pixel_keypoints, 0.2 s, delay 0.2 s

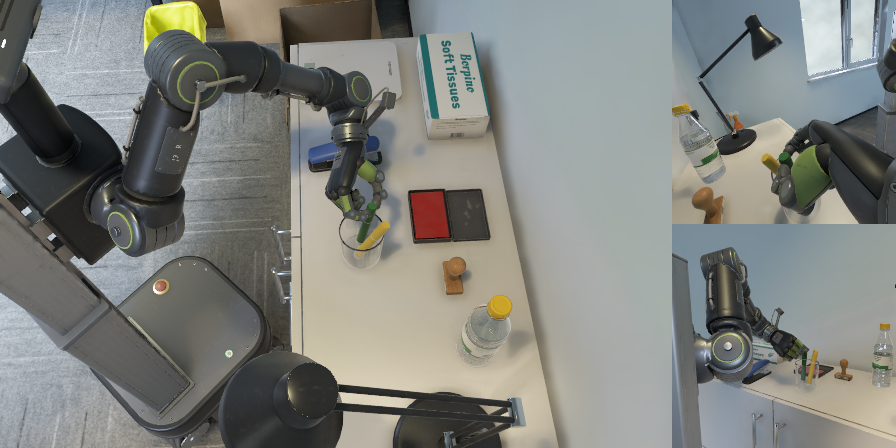R 63 -17 998, 59 78 22, -67 62 -41, 6, tips 18 34 97, 22 63 97, 7 50 63, -12 47 57, -26 45 52. Camera 1793, -3 -48 -88

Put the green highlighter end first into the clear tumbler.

R493404509539483508531494510t501503499i500498499m500500500l500500499
